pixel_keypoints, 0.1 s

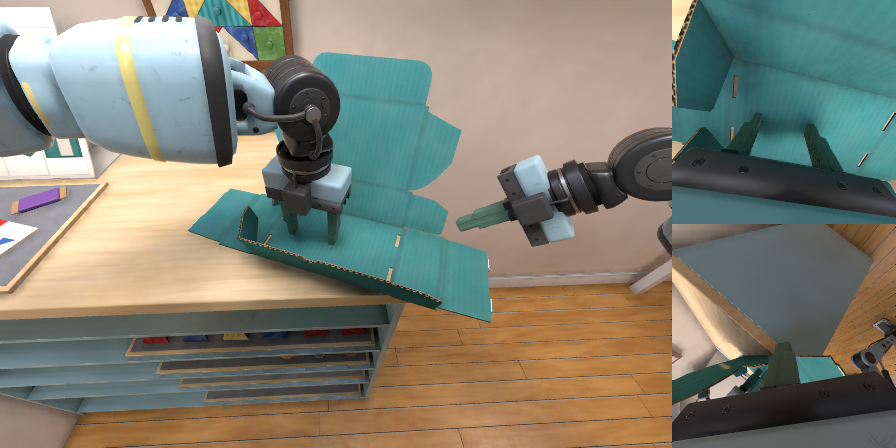R 213 -2 431, -64 31 70, 48 88 5, 0. L -38 11 430, 0 70 72, 94 23 -23, 60. Base. Head -3 46. Camera 1181, 0 -70 -72

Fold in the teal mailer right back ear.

R686442551604477541609492541 L471425526500524519454506521 B500500500
